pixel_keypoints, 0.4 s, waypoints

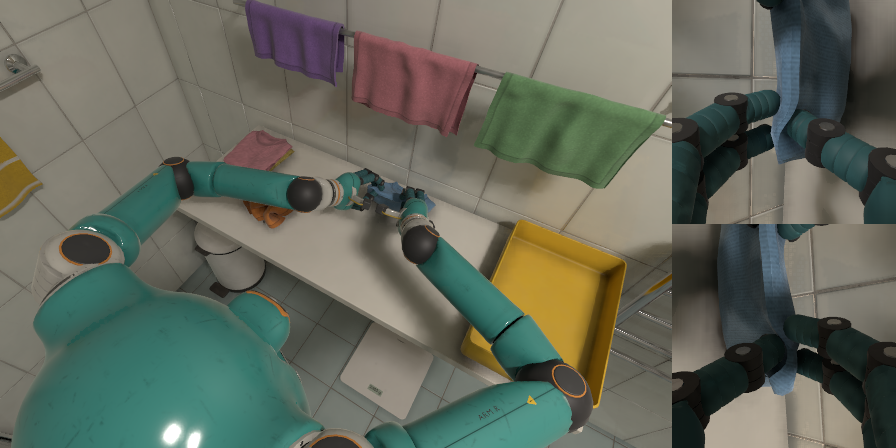R 169 -52 917, 5 -39 92, 29 -88 -38, 0, tips 0 -7 143, 12 8 145, -12 11 146. L 97 -85 946, 68 -11 72, -28 88 39, 2, tips 0 9 144, 12 -10 146, -12 -11 146. Base. Camera 1667, -2 -61 -79

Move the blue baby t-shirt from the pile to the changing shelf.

R569514507560496509562489513t500509495i500492496m500489496 L500469506530477508532468513t500495498i500505498m500505498 B500500500
